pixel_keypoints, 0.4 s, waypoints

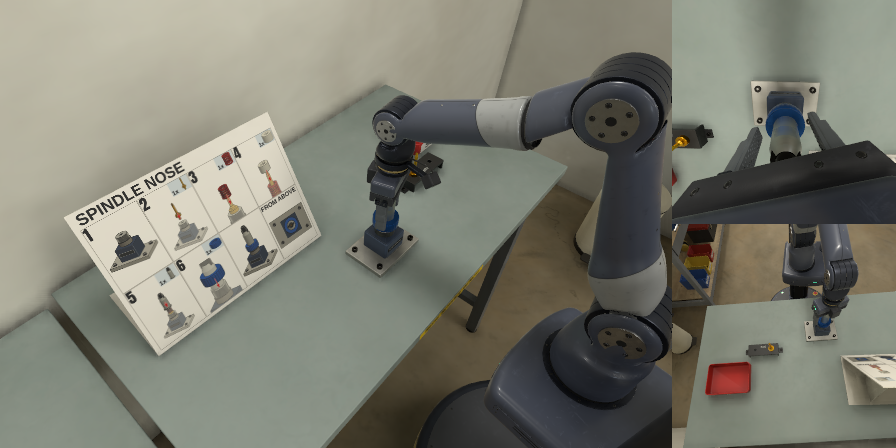R 106 -25 960, 0 68 73, -41 67 -62, 68. Base. Camera 800, 0 -68 -73

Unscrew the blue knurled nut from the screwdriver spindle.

R555414500555467492545495509 B500500500
